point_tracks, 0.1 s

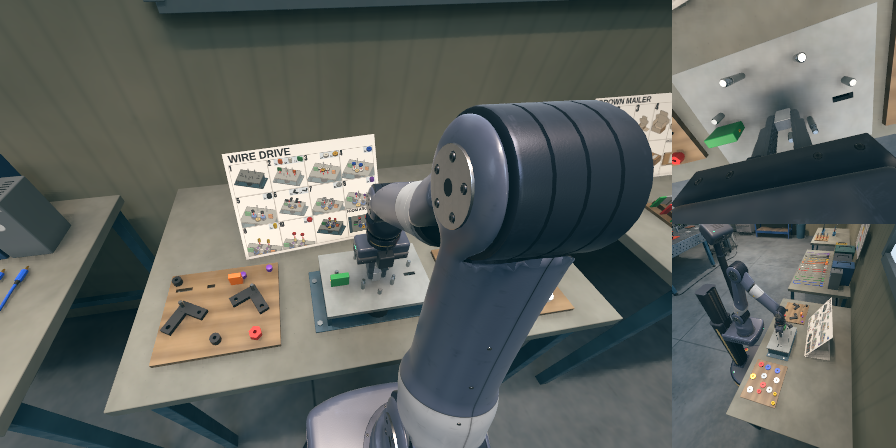R 97 115 687, 0 70 72, 99 -12 12, 21. Base. Head -10 46. Camera 677, 0 -70 -72
0: (381.1, 238.2, 0.601)
1: (367.1, 272.4, 0.685)
2: (383.6, 270.0, 0.689)
base: (0.000, 0.000, 0.000)
head: (-0.170, 0.802)

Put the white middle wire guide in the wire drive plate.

0: (380.9, 239.3, 0.602)
1: (371.2, 272.7, 0.687)
2: (379.3, 271.5, 0.689)
base: (0.000, 0.000, -0.001)
